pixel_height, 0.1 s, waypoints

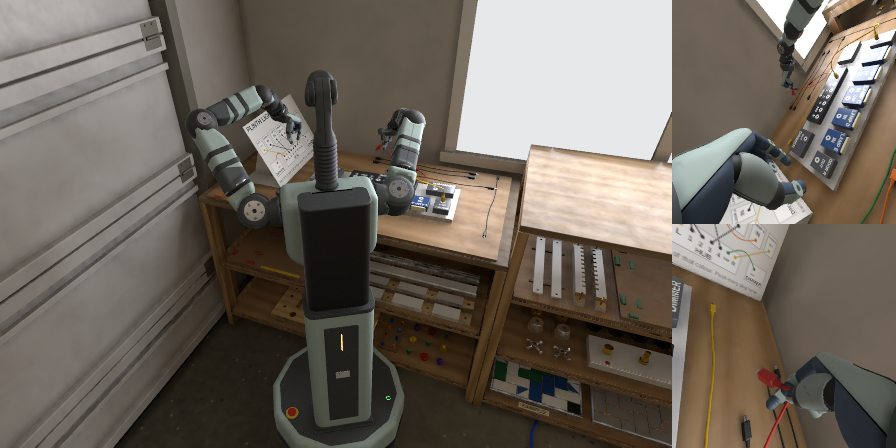R 188 863 1765, -8 100 -2, -28 0 96, 0, tips 7 50 100, 17 25 97, 5 41 58, -8 36 47. L -173 688 1502, 0 100 0, -59 0 -81, 13, tips 13 -21 104, 13 -57 105, 5 -37 62, -9 -34 55. Base. Camera 996, -2 58 81, 100 3 0

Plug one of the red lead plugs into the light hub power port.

R379148127500497499501t508510496i501497498m500498499r500500500 L294138308500500500501t501502500i500500500m500500499r500500500 B500500500
